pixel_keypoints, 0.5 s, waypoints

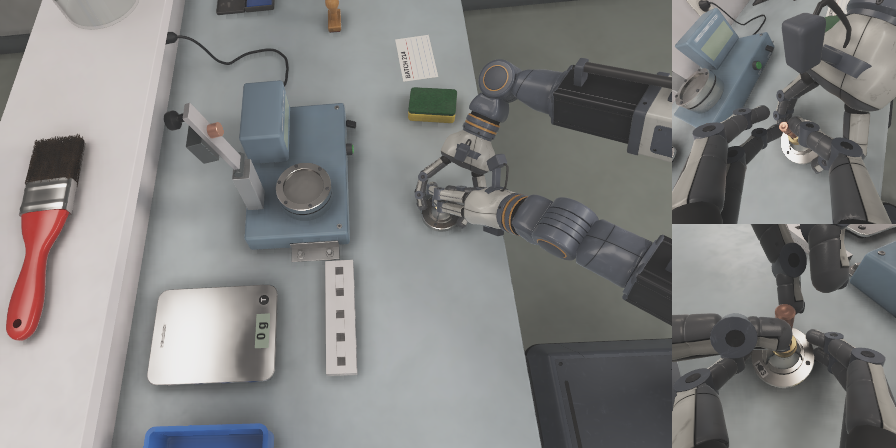R 194 -27 973, -37 88 31, -86 -44 24, 62, tips 0 -44 145, 12 32 146, -12 40 147. L 191 -55 913, -47 -25 84, 88 -15 45, 12, tips 0 13 146, 12 -23 146, -12 -8 147. Camera 889, -10 -46 -88

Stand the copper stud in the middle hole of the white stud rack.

R632387500620489502588465498t500503500i500500500m500493499 L591576430539552429531560432t500494498i500500500m500510496
